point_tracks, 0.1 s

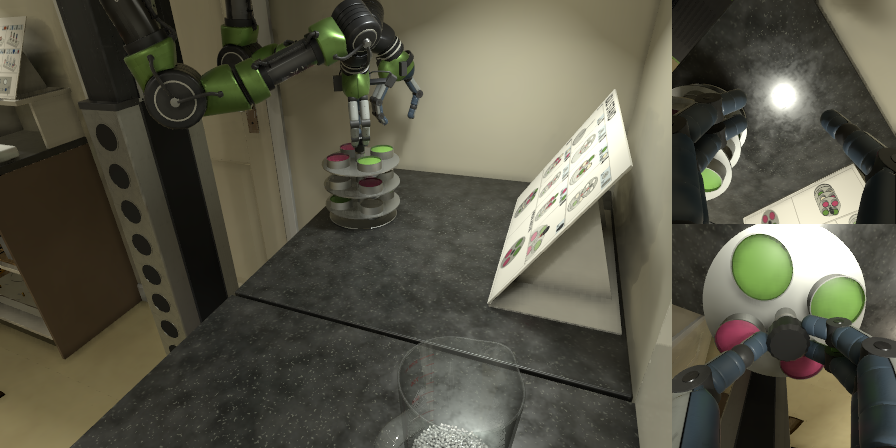R 50 -191 977, 8 89 45, 6 44 -89, 25, tips 0 -20 145, 12 23 146, -12 22 146. L 153 -273 1120, 8 88 48, 94 -22 25, 60, tips 0 39 145, 12 -38 146, -12 -38 147. Base. Camera 1353, -7 -88 -48
0: (354.4, 78.9, 0.924)
1: (356.7, 132.9, 0.997)
2: (358.9, 138.4, 0.957)
3: (0.000, -0.020, 0.145)
4: (0.012, 0.023, 0.146)
5: (-0.012, 0.022, 0.146)
10: (395.3, 64.3, 1.063)
11: (410.3, 111.8, 1.130)
12: (381.2, 116.9, 1.110)
13: (0.000, 0.039, 0.145)
14: (0.012, -0.038, 0.146)
15: (-0.012, -0.038, 0.147)
base: (0.000, 0.000, 0.000)

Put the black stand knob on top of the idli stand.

0: (354.7, 79.7, 0.924)
1: (358.3, 134.3, 0.992)
2: (357.1, 138.3, 0.965)
3: (0.000, -0.007, 0.141)
4: (0.012, 0.010, 0.143)
5: (-0.012, 0.010, 0.143)
10: (395.3, 64.2, 1.062)
11: (410.3, 111.7, 1.130)
12: (381.1, 116.8, 1.109)
15: (-0.012, -0.039, 0.147)
